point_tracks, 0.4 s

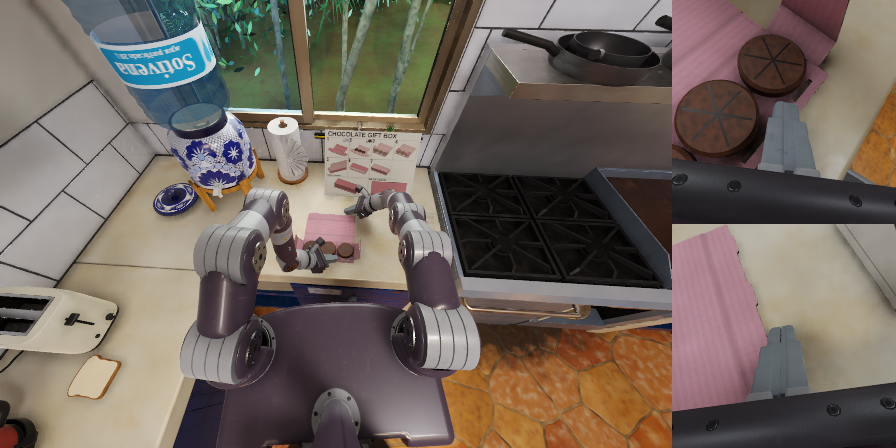R 54 -59 1042, -69 19 70, 31 -80 52, 0. L -9 141 908, 68 9 73, 43 75 -50, 0. Base. Camera 856, 0 -55 -83
0: (367.0, 204.0, 0.958)
1: (346.0, 212.0, 1.037)
2: (347.2, 208.7, 1.047)
10: (310.3, 258.4, 0.820)
11: (333.9, 259.9, 0.903)
12: (331.8, 255.8, 0.913)
base: (0.000, 0.000, 0.000)

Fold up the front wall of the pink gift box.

0: (367.2, 203.1, 0.947)
1: (345.8, 211.8, 1.025)
2: (347.3, 207.7, 1.038)
10: (310.6, 259.0, 0.823)
11: (333.9, 260.6, 0.906)
12: (331.8, 256.5, 0.916)
